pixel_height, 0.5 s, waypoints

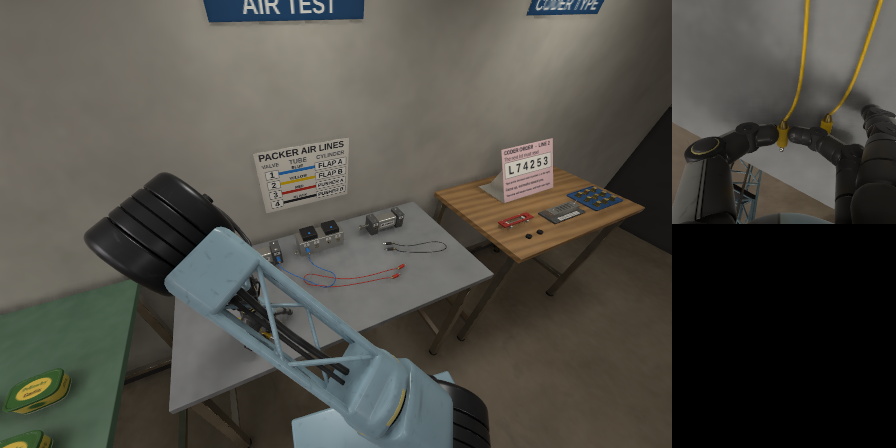R -246 896 438, 11 99 -2, 42 -3 91, 9, tips 0 -18 158, 30 106 170, 0 14 160, -30 106 170. Base. Camera 915, 0 65 76, 100 0 0

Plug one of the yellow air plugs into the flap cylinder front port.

R265331032500500500491t500503499i500501500m500496498r500498501
